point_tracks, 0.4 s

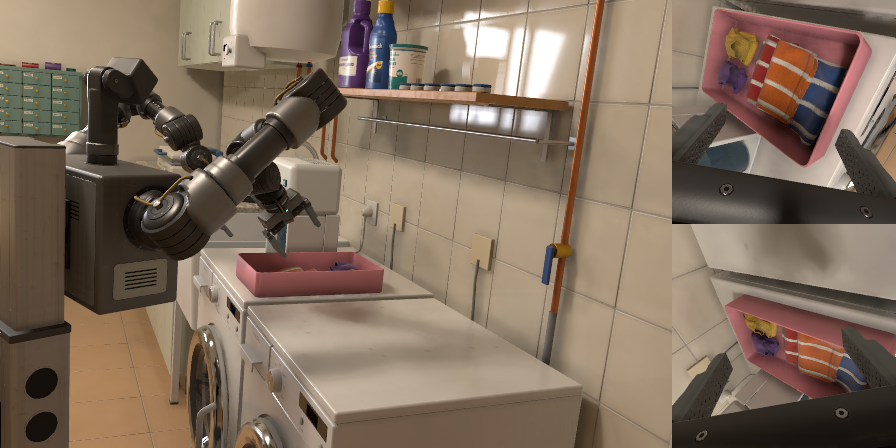R -93 34 1660, 39 67 63, -71 65 -25, 106. L -250 -14 1806, 58 75 30, -71 65 -26, 106. Base. Camera 1375, 8 -98 -18
0: (276.9, 203.4, 1.585)
1: (316.3, 220.0, 1.676)
2: (279.9, 253.0, 1.644)
10: (216.2, 184.2, 1.770)
11: (226.7, 233.0, 1.790)
12: (261.0, 203.2, 1.822)
base: (0.000, 0.000, 0.000)

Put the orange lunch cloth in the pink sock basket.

0: (281.2, 204.9, 1.552)
1: (319.6, 220.4, 1.648)
2: (284.0, 255.0, 1.613)
10: (207.4, 183.4, 1.741)
11: (219.2, 232.6, 1.764)
12: (252.9, 201.5, 1.799)
